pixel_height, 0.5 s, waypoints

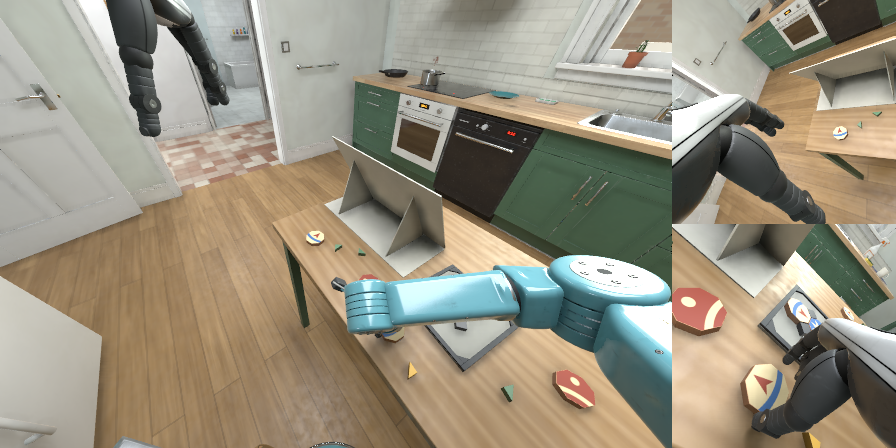R 131 507 229, 0 100 0, 87 0 49, 46, tips 15 5 124, 15 88 125, 6 44 74. L -169 71 283, 0 100 0, -19 0 -98, 96, tips 15 12 123, 21 -106 124, 4 -106 125. Base. Camera 540, 0 67 75, 100 0 0

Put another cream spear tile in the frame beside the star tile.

R391326016500502500492t500505500i500493500m500500500 L188106468500500500500 B500500500
